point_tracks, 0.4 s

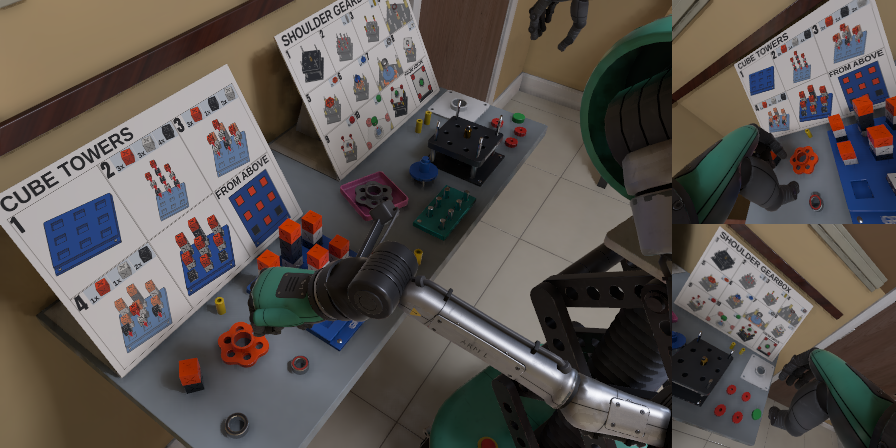R 410 -357 1042, -8 65 75, -74 -54 39, 40, tips 15 19 124, 21 74 125, 4 74 125, -12 75 122, -27 77 109. L -70 122 719, -11 56 82, 95 30 -8, 22, tips 15 -21 124, 15 -73 125, 6 -43 74, -9 -40 66, -21 -39 60. Camera 1519, 1 -70 -71
0: (574.6, -25.3, 0.952)
1: (563.0, 43.5, 1.030)
2: (535.0, 30.8, 1.054)
3: (0.015, 0.019, 0.124)
4: (0.021, 0.074, 0.125)
5: (0.004, 0.074, 0.125)
6: (-0.012, 0.075, 0.122)
7: (-0.027, 0.077, 0.109)
10: (286.0, 270.4, 0.620)
11: (297.3, 320.0, 0.717)
12: (267.5, 310.0, 0.720)
13: (0.015, -0.021, 0.124)
14: (0.015, -0.073, 0.125)
15: (0.006, -0.043, 0.074)
16: (-0.009, -0.040, 0.066)
17: (-0.021, -0.039, 0.060)

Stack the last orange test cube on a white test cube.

0: (574.6, -25.3, 0.952)
1: (563.2, 43.6, 1.030)
2: (534.9, 30.7, 1.054)
4: (0.021, 0.075, 0.125)
10: (234.8, 318.1, 0.577)
11: (245.8, 351.3, 0.683)
12: (211.8, 347.8, 0.676)
13: (0.016, -0.021, 0.124)
14: (0.015, -0.072, 0.125)
15: (0.007, -0.043, 0.074)
17: (-0.021, -0.039, 0.059)
